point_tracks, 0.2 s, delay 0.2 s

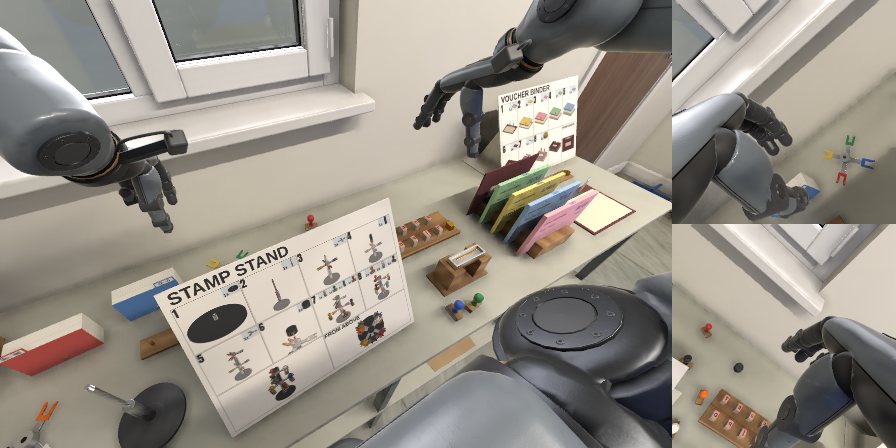R 194 -157 493, 0 70 72, -49 -62 61, 96, tips 17 -13 122, 29 106 123, 6 107 125, -18 107 121. L -268 -21 438, 0 70 71, 41 65 -64, 47, tips 17 -15 123, 26 -78 125, 6 -79 125, -13 -40 67. Base. Camera 621, 0 -70 -72
0: (468.3, 57.0, 0.407)
1: (471.2, 148.7, 0.458)
2: (422.7, 120.4, 0.528)
3: (0.017, -0.013, 0.122)
4: (0.029, 0.106, 0.123)
5: (0.006, 0.107, 0.125)
6: (-0.018, 0.107, 0.121)
10: (121.9, 139.2, 0.353)
11: (164.0, 223.5, 0.416)
12: (163.3, 196.9, 0.460)
13: (0.017, -0.015, 0.123)
14: (0.026, -0.078, 0.125)
15: (0.006, -0.079, 0.125)
16: (-0.013, -0.040, 0.067)
base: (0.000, 0.000, 0.000)

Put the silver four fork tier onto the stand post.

0: (469.9, 57.3, 0.407)
1: (472.6, 149.1, 0.457)
2: (423.8, 120.6, 0.528)
10: (123.9, 139.1, 0.353)
11: (165.5, 223.3, 0.417)
12: (164.6, 196.6, 0.460)
14: (0.026, -0.079, 0.125)
base: (0.001, 0.000, 0.020)
